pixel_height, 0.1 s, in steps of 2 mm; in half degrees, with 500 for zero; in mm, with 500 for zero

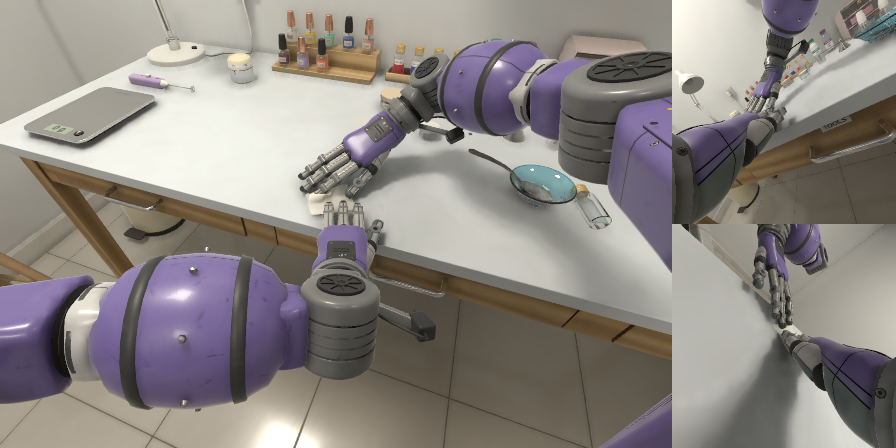R 29 394 493, -32 93 16, -78 -16 -61, 30, tips 56 104 74, 27 144 96, 4 154 102, -17 145 97. L 20 409 302, 1 94 34, -2 34 -94, 28, tips 55 -104 75, 27 -143 97, 5 -151 105, -18 -145 97. Camera 1128, 0 72 70, 100 0 0

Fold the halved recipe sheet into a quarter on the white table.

R351184365502500498496t500500500i503492508r500500501 L348279346500500500499t500500500i500500499m500499497r500500500
